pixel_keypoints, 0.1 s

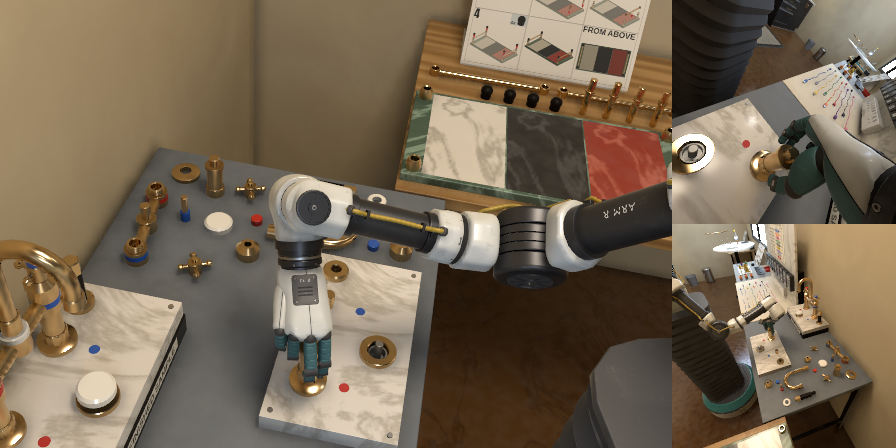R -35 182 1026, -8 73 68, 16 68 -71, 49, tips 15 15 124, 24 78 125, 6 79 126, -10 41 66, -21 39 60. Base. Camera 938, 8 -72 -69

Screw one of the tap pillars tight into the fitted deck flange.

R480606500471663498478717502t500505500i500495500m500495500r500500499l500500500 B500500500
